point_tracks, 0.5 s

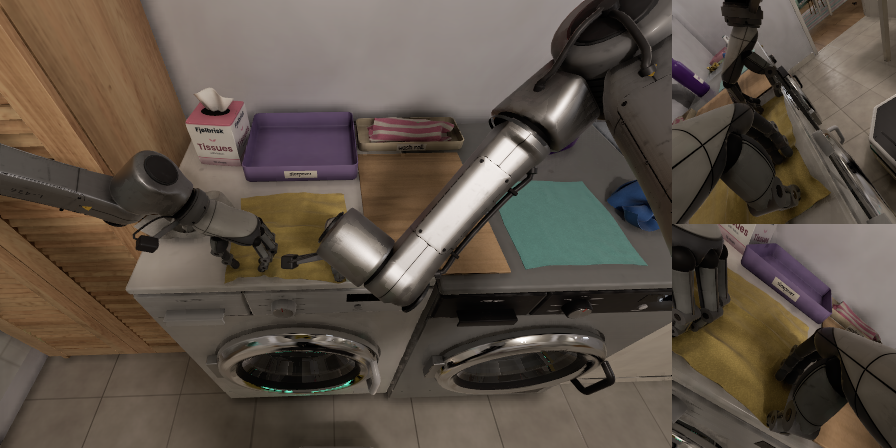R 3 75 638, 0 64 77, -2 -77 64, 41, tips 14 21 134, 25 75 135, 7 80 135, -11 76 131. L -170 77 637, 2 66 75, -100 5 -2, 35, tips 14 -22 133, 25 -74 135, 6 -74 135, -11 -74 131. Base. Head 0 49. Camera 547, 0 -66 -75
0: (336.8, 221.8, 0.546)
1: (336.7, 274.7, 0.619)
2: (336.0, 248.6, 0.658)
3: (0.014, 0.021, 0.134)
4: (0.025, 0.075, 0.135)
5: (0.007, 0.080, 0.135)
6: (-0.011, 0.076, 0.131)
10: (232.5, 222.2, 0.546)
11: (234.2, 263.3, 0.636)
12: (262.5, 261.7, 0.637)
13: (0.014, -0.022, 0.133)
14: (0.025, -0.074, 0.135)
15: (0.006, -0.074, 0.135)
16: (-0.011, -0.074, 0.131)
base: (0.000, 0.000, 0.000)
head: (0.000, 0.851)

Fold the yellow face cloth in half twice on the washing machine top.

0: (336.8, 224.7, 0.547)
1: (336.6, 271.4, 0.628)
2: (336.2, 256.0, 0.650)
3: (0.015, 0.042, 0.130)
4: (0.024, 0.064, 0.133)
5: (0.006, 0.075, 0.134)
6: (-0.011, 0.072, 0.132)
10: (230.4, 223.7, 0.548)
11: (228.9, 264.8, 0.638)
12: (264.4, 262.8, 0.639)
13: (0.013, -0.017, 0.134)
14: (0.025, -0.080, 0.135)
15: (0.006, -0.079, 0.135)
16: (-0.011, -0.079, 0.131)
